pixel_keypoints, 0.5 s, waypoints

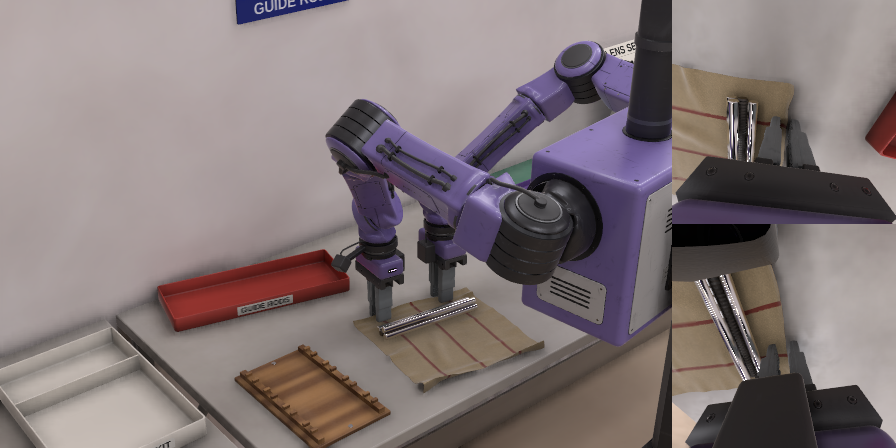R 202 130 1907, 4 91 42, -47 -35 81, 18. L 82 162 1851, 4 90 42, -47 -36 81, 13. Base. Camera 1815, -2 -89 -46

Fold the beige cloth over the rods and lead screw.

R606518497608606501602599494 L543544498543627495548634501 B500500500
